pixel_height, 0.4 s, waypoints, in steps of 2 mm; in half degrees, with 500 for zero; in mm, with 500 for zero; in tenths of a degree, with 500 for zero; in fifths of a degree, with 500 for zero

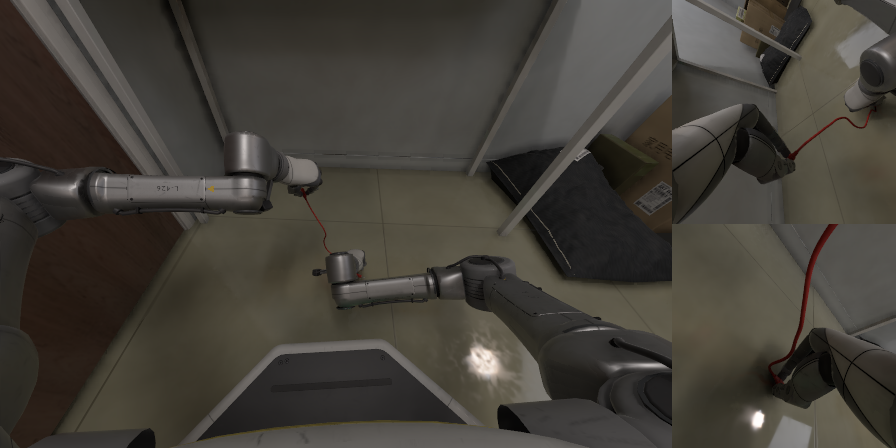R 73 736 418, 25 97 -7, 23 1 97, 0, tips 17 39 134, 18 60 136, 7 47 70, -11 45 62. L -87 417 490, -16 87 47, -94 0 -33, 0, tips 17 -39 134, 17 -60 136, 7 -49 68, -11 -47 60. Base. Head -3 48. Camera 754, 0 75 67, 100 0 0

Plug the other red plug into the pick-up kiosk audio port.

R357268024500498500500t502516494i502485494m500500498r500501499 L303192168500502500501t503491498i501509497m500500500r500500500 B500500500
